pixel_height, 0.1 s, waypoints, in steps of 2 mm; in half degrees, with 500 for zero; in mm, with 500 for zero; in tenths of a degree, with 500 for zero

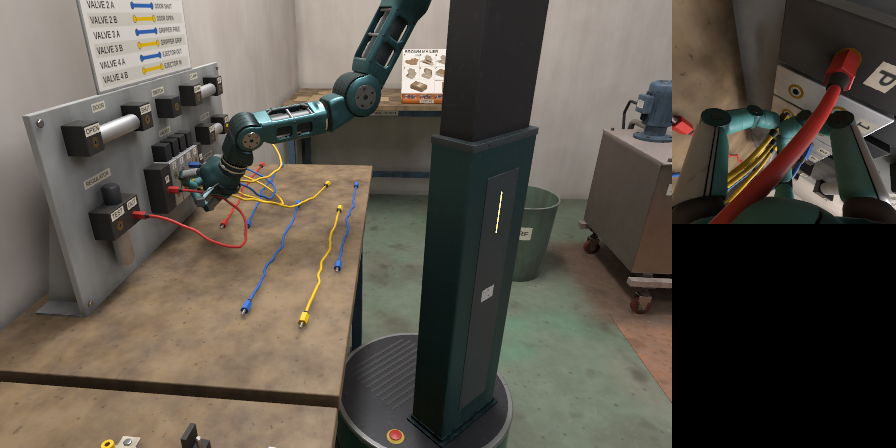R -356 379 1052, -79 39 48, -24 -91 34, 6, tips 0 -14 138, 3 1 131, -14 8 138. Base. Camera 1290, -1 42 91, 100 2 0

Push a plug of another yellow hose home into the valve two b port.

R188186457500499501503t500498498i511506505m501500497 B500500500
